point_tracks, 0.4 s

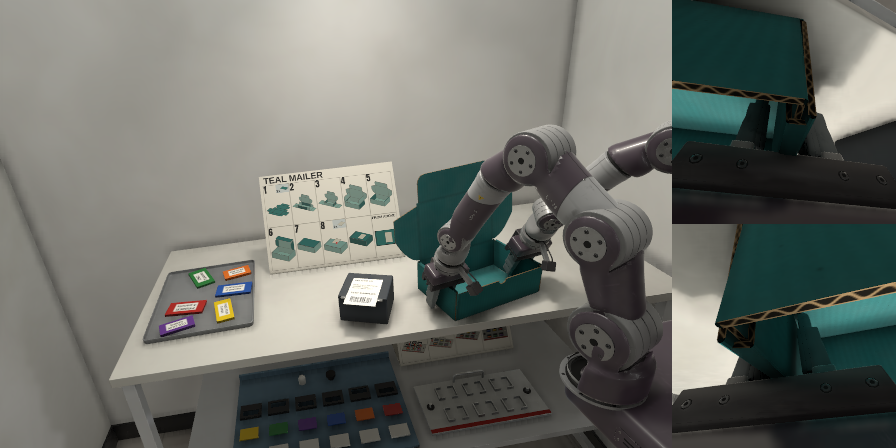R 488 116 1181, -4 63 77, -95 21 -23, 30. L 258 190 1092, -2 75 66, -94 21 -27, 31. Base. Camera 659, -9 -91 -41
0: (530.9, 239.0, 1.088)
1: (521.4, 263.4, 1.187)
2: (505.8, 267.8, 1.175)
10: (446.3, 265.8, 1.013)
11: (428.2, 301.0, 1.085)
12: (446.0, 295.8, 1.099)
base: (0.000, 0.000, 0.000)

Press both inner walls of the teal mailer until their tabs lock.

0: (528.5, 240.0, 1.091)
1: (519.2, 263.9, 1.190)
2: (503.6, 268.3, 1.179)
10: (441.4, 263.7, 1.032)
11: (419.9, 293.1, 1.115)
12: (436.9, 289.1, 1.128)
base: (0.000, 0.001, 0.002)
